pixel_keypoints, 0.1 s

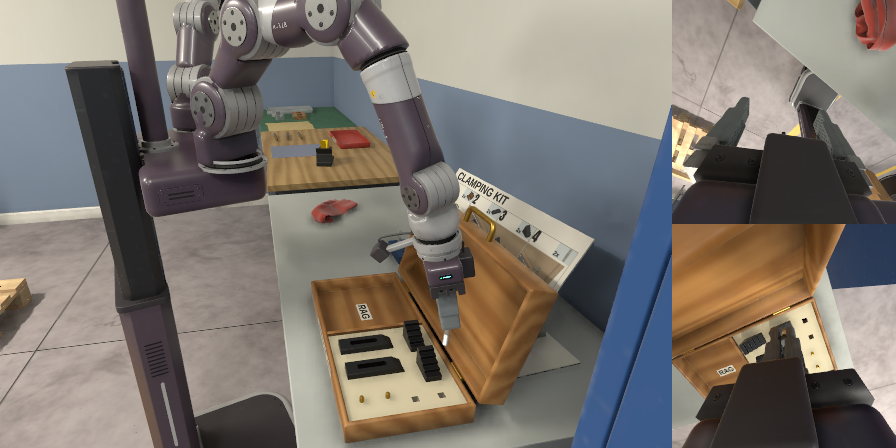R 181 150 686, 23 89 40, -6 42 -91, 8. L -293 -281 1432, 2 91 41, 59 32 -74, 94. Base. Camera 572, -1 -91 -40

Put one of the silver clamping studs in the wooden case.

R600577462610666464614678474 L408318500 B500500500
